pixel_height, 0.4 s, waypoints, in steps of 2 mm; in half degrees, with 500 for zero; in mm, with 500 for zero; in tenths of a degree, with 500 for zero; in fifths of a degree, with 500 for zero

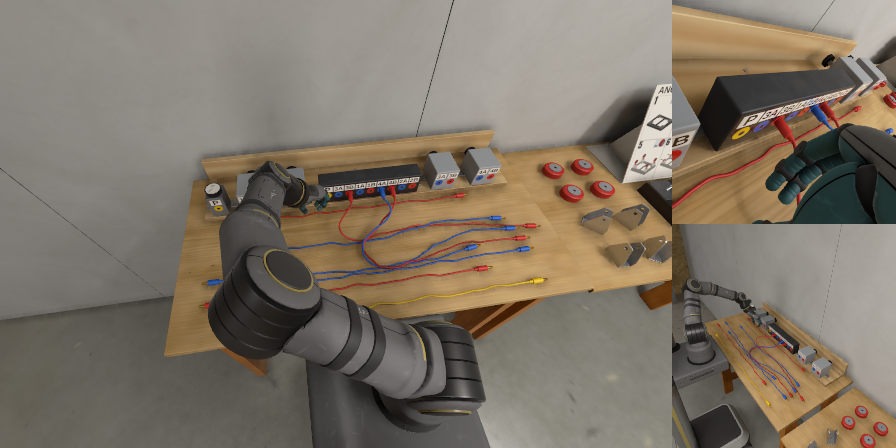R -62 599 472, -11 99 11, 86 4 51, 23, tips 13 22 104, 20 57 105, 5 57 105. Base. Head -9 55. Camera 1553, 0 82 58, 100 0 0

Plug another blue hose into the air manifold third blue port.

R282220473499443495500t500500500i500500500m500501500 B501500500
